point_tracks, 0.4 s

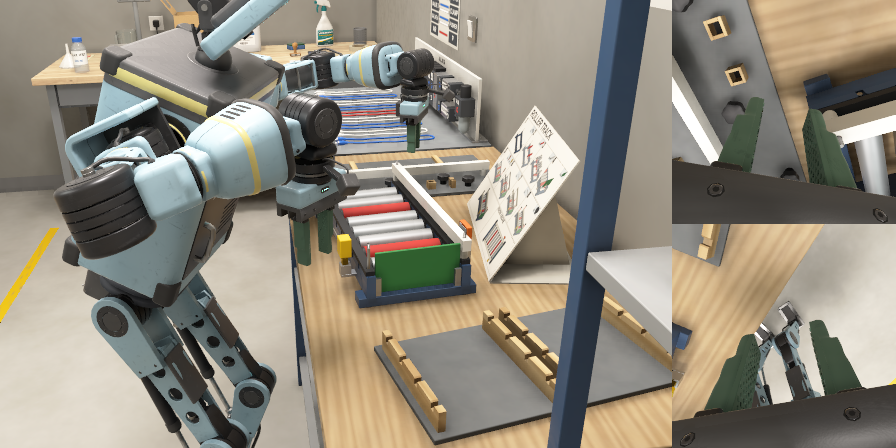R -33 41 1044, 2 91 40, -61 33 -72, 41. L 200 -202 1741, 2 92 40, -35 38 -86, 33. Base. Camera 682, -2 -91 -41
0: (310.9, 176.7, 0.996)
1: (325.9, 242.9, 1.066)
2: (301.2, 257.1, 1.022)
10: (413.7, 98.5, 1.692)
11: (409.9, 147.6, 1.718)
12: (415.0, 141.8, 1.763)
base: (0.000, 0.000, 0.000)

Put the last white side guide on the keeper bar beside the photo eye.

10: (410.1, 92.1, 1.769)
11: (409.5, 139.3, 1.793)
12: (408.6, 133.6, 1.841)
